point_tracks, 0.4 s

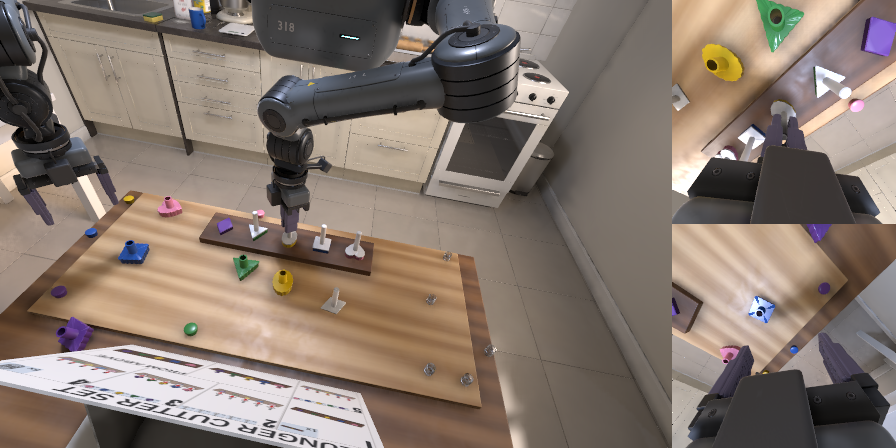R -482 -34 608, -11 72 68, -75 39 -53, 94. L -107 0 738, -11 72 68, -48 -64 60, 10. Base. Camera 604, 11 -72 -69
0: (48.5, 149.0, 0.526)
1: (113.8, 194.6, 0.638)
2: (42.7, 216.1, 0.578)
10: (289.2, 180.7, 0.656)
11: (285.8, 218.9, 0.747)
12: (290.9, 227.4, 0.729)
base: (0.000, 0.000, 0.000)

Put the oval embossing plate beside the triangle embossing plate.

0: (48.6, 149.0, 0.526)
1: (113.8, 194.6, 0.638)
2: (42.7, 216.1, 0.578)
10: (289.0, 181.0, 0.656)
11: (283.2, 214.6, 0.757)
12: (293.7, 232.2, 0.720)
